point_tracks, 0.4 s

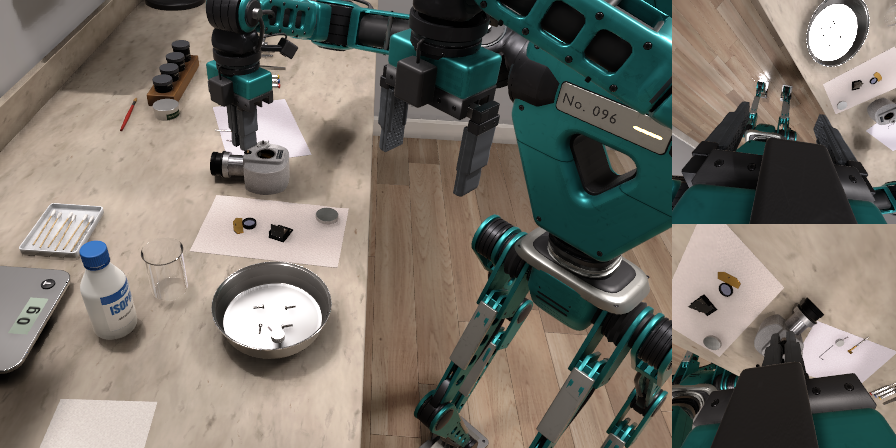R -148 -137 961, -3 78 63, -75 -43 50, 9. L 95 -68 620, -3 77 63, -66 -49 57, 94. Camera 595, 3 -77 -63
0: (237.5, 67.5, 0.886)
1: (249.2, 141.0, 0.954)
2: (237.2, 134.6, 0.969)
10: (443.7, 45.8, 0.544)
11: (388.0, 134.5, 0.652)
12: (470.0, 182.0, 0.587)

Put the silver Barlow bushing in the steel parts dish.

0: (239.2, 89.5, 0.807)
1: (250.3, 166.1, 0.879)
2: (240.4, 161.4, 0.888)
10: (443.8, 46.7, 0.544)
11: (388.1, 135.2, 0.653)
12: (470.1, 182.7, 0.588)
